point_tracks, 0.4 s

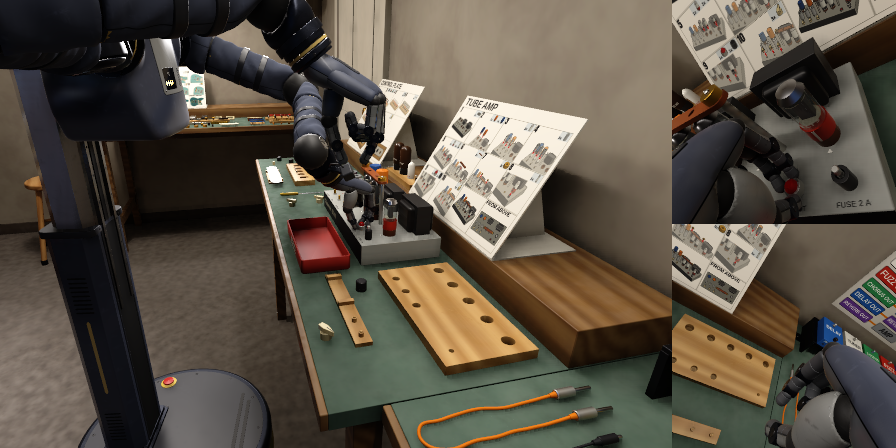R 25 -97 595, 0 92 38, 100 -2 5, 6, tips 15 32 124, 15 62 125, 6 43 74, -10 40 66, -21 39 60. L 58 -3 997, 8 90 44, -82 31 -49, 10, tips 15 -33 124, 24 -60 126, 5 -55 124, -9 -40 62, -21 -39 56. Base. Camera 450, 0 -92 -38
0: (353.9, 63.1, 0.550)
1: (343.4, 154.3, 0.595)
2: (361.9, 154.0, 0.596)
3: (0.015, 0.032, 0.124)
4: (0.015, 0.062, 0.125)
5: (0.006, 0.043, 0.074)
6: (-0.010, 0.040, 0.066)
7: (-0.021, 0.039, 0.060)
10: (356.3, 173.7, 0.945)
11: (354.5, 223.8, 0.990)
12: (364.4, 219.9, 1.005)
13: (0.015, -0.033, 0.124)
14: (0.024, -0.060, 0.126)
15: (0.005, -0.055, 0.124)
16: (-0.009, -0.040, 0.062)
17: (-0.021, -0.039, 0.056)
base: (0.000, 0.000, 0.000)

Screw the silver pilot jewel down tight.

0: (354.2, 63.4, 0.549)
1: (343.6, 154.6, 0.594)
2: (362.2, 154.3, 0.596)
10: (356.3, 173.8, 0.944)
11: (352.7, 224.7, 0.986)
12: (366.1, 219.7, 1.004)
13: (0.015, -0.028, 0.124)
14: (0.024, -0.066, 0.126)
15: (0.005, -0.061, 0.125)
16: (-0.009, -0.040, 0.064)
17: (-0.021, -0.039, 0.058)
